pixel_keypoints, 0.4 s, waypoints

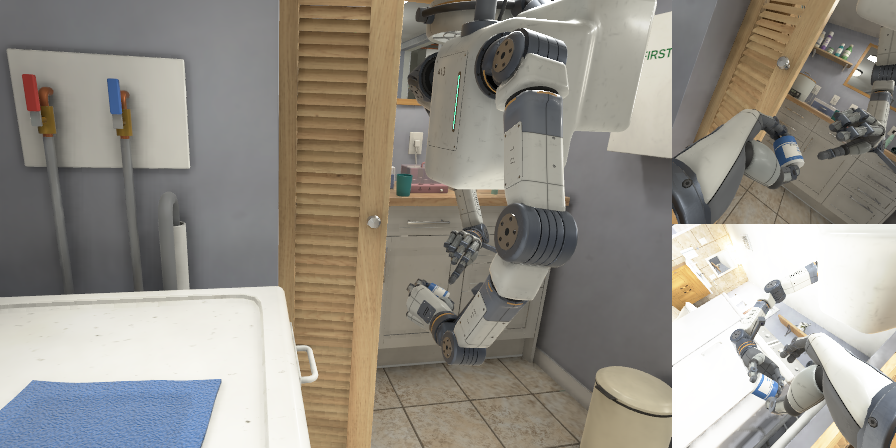R 282 110 969, -58 68 -45, -5 -59 -81, 66, tips 15 7 125, 24 87 125, 6 87 125, -10 40 66, -21 39 60. L 225 161 933, 42 3 91, 80 46 -38, 39, tips 16 -18 125, 24 -72 125, 7 -73 125, -10 -43 56, -22 -42 51. Camera 1256, 4 -96 -26

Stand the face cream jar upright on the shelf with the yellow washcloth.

R635526492610589483614568500t501509500i500494500m500494500r500500499l500500499 L586616500607611503589596497t503468491i498516496m499515495r500500500l501501500
